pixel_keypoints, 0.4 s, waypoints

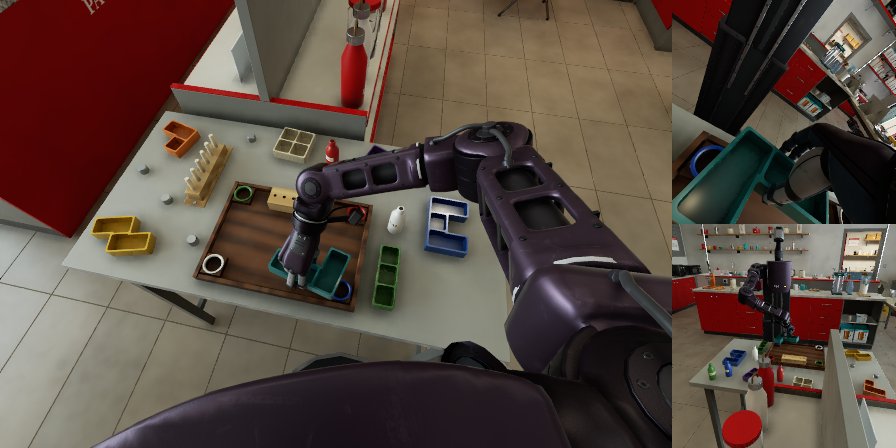R -59 98 634, 0 48 88, -43 79 -43, 42, tips 12 14 107, 20 68 107, 2 69 106, -8 34 56, -18 33 50. Base. Camera 699, 0 -48 -88

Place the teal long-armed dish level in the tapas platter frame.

R453538539463557529457588537t501533493i499484497m501484496r500500500l500500501
